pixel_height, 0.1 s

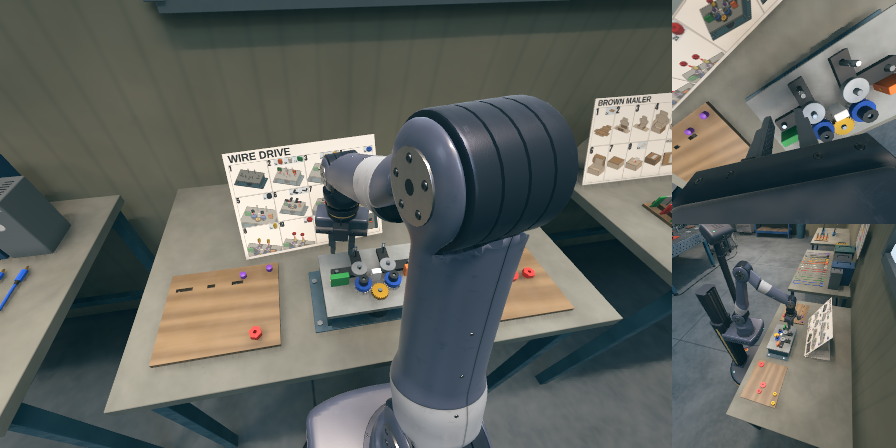R 14 536 437, 1 100 0, 99 -1 -10, 31. Base. Head -10 46. Camera 677, 0 72 70, 100 0 0

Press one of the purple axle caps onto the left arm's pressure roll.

R317248127500500501500 B500500500
